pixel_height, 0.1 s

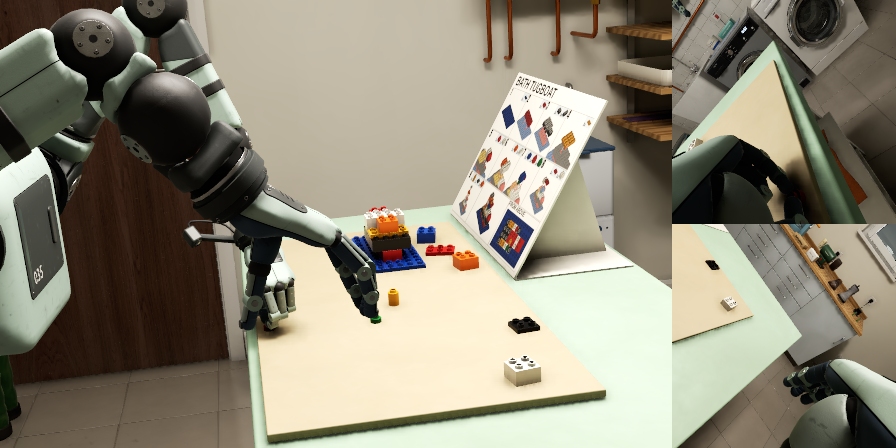R -49 277 736, 0 100 0, 97 0 23, 81, tips 13 -10 103, 18 89 104, 3 89 105, -11 90 102. L -131 473 1200, 0 100 0, -42 0 91, 1, tips 15 -28 90, 16 -45 92, 6 -37 58, -8 -34 52. Base. Camera 490, -2 27 96, 100 8 0

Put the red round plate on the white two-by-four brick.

R305308213 L269325017500500500499t501494498i501506497m500500497r500500498 B500500500
